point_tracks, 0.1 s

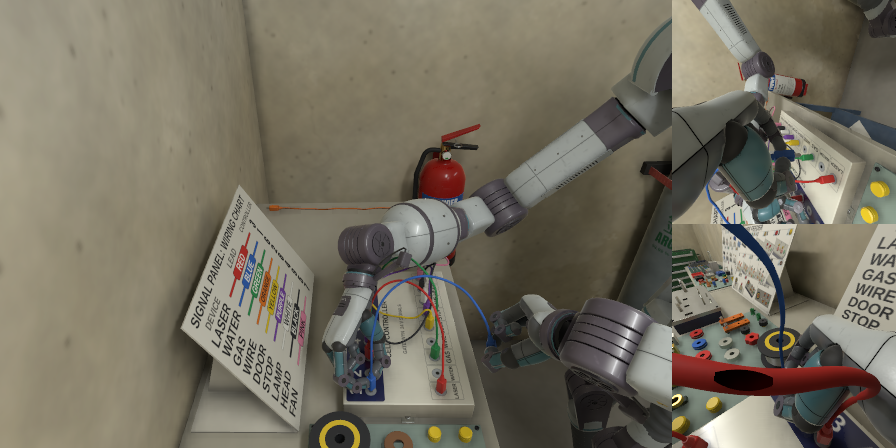R 61 283 825, 38 92 6, -78 35 -51, 1, tips 23 43 133, 27 72 136, 9 56 79. L 243 198 750, -56 49 67, -42 52 -74, 1, tips 25 -42 133, 28 -72 136, 9 -56 79. Base. Camera 761, -3 -83 -56
0: (343.7, 320.8, 0.818)
1: (373.5, 379.4, 0.831)
2: (364.7, 385.6, 0.820)
3: (0.023, 0.043, 0.133)
4: (0.027, 0.072, 0.136)
5: (0.009, 0.056, 0.079)
10: (550.5, 319.5, 0.670)
11: (484.6, 350.4, 0.742)
12: (486.9, 341.2, 0.758)
13: (0.025, -0.042, 0.133)
14: (0.028, -0.072, 0.136)
15: (0.009, -0.056, 0.079)
base: (0.000, 0.000, 0.000)

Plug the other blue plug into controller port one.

0: (343.6, 322.2, 0.820)
1: (373.2, 380.6, 0.832)
2: (364.9, 386.6, 0.822)
3: (0.025, 0.055, 0.127)
4: (0.029, 0.060, 0.129)
10: (550.0, 319.6, 0.670)
11: (484.2, 350.3, 0.743)
12: (486.5, 341.4, 0.757)
13: (0.025, -0.051, 0.129)
14: (0.029, -0.063, 0.132)
